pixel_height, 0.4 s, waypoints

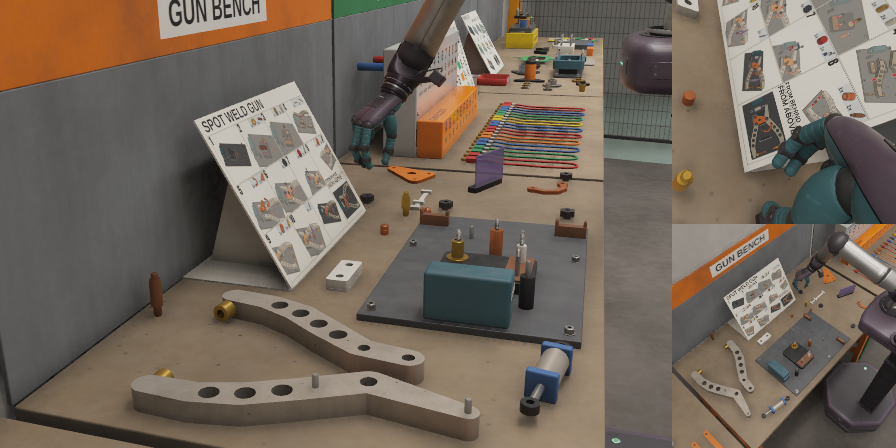R 77 384 1538, 0 100 -1, -83 -1 -56, 32, tips 15 24 124, 24 70 125, 6 71 125, -10 40 66, -21 39 60. Base. Camera 487, 0 32 95, 100 1 0

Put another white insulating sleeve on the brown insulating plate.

R342153087501543500499t500500500i500499500m500500500r500500499l501500499
